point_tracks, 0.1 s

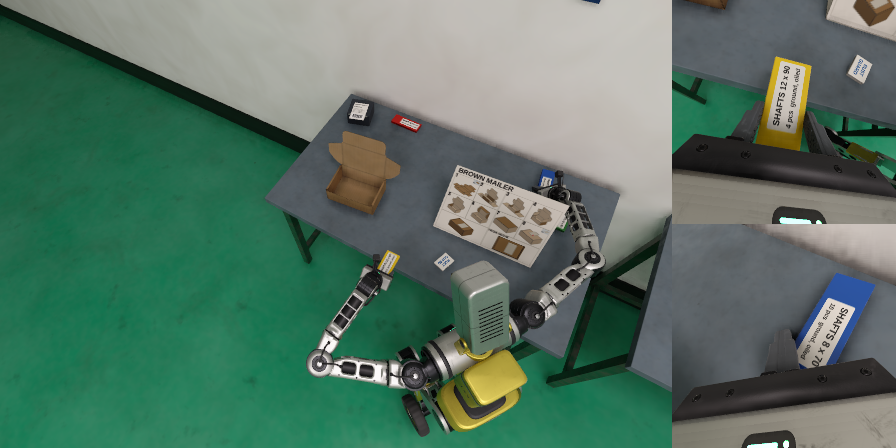R 896 -160 1643, -14 -27 95, 96 -28 6, 0. L 189 182 1438, 40 -16 90, 86 40 -31, 56. Base. Camera 1459, -9 -48 -87
0: (553.2, 192.6, 1.529)
1: (532.3, 188.1, 1.642)
2: (536.5, 186.8, 1.644)
10: (373.7, 278.3, 1.330)
11: (391.7, 273.4, 1.426)
12: (374.4, 265.1, 1.450)
base: (0.000, 0.000, 0.000)

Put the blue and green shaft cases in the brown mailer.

0: (556.2, 192.0, 1.522)
1: (535.8, 189.1, 1.639)
2: (540.0, 188.0, 1.640)
10: (373.6, 278.3, 1.329)
11: (390.4, 272.8, 1.427)
12: (375.7, 265.7, 1.447)
